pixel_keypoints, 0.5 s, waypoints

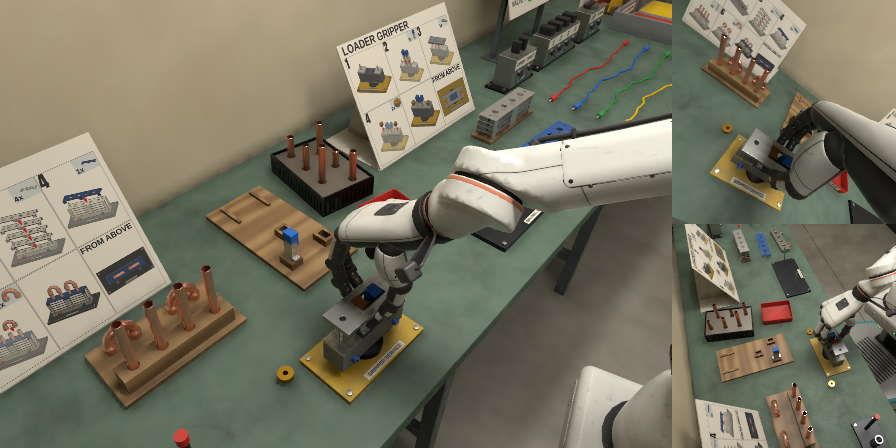R 48 106 782, -1 75 66, -73 -45 51, 46, tips 21 32 176, 33 99 178, 9 99 178, -15 60 80, -31 59 72. Base. Camera 724, 1 -75 -66

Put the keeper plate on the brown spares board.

R535498479545603485518577477t502530492i498484496m499484495r500500499l501500500 B500500500
